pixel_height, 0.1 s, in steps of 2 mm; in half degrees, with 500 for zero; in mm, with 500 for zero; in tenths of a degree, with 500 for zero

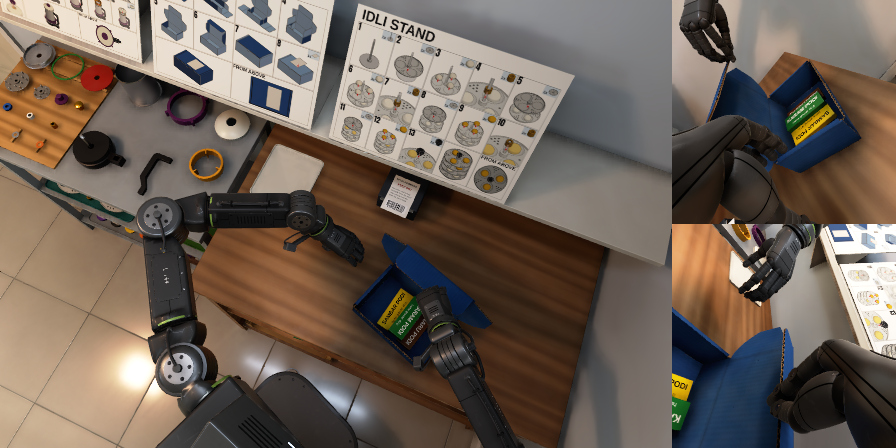R 216 1081 228, 29 91 30, -45 -14 88, 0, tips 12 38 103, 18 42 105, 3 40 104, -11 42 102, -23 44 92. L 12 1149 362, 6 100 6, -88 2 48, 70, tips 13 2 104, 18 -80 106, 3 -81 105, -11 -81 103, -23 -81 89. Base. Camera 2122, 0 93 36, 100 0 0

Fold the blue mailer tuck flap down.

R427305500509488483500t503511496i499492496m500498499l500499500 L340254487500500500499t500500500i500500500m500500500r500500500l500500500 B500500500
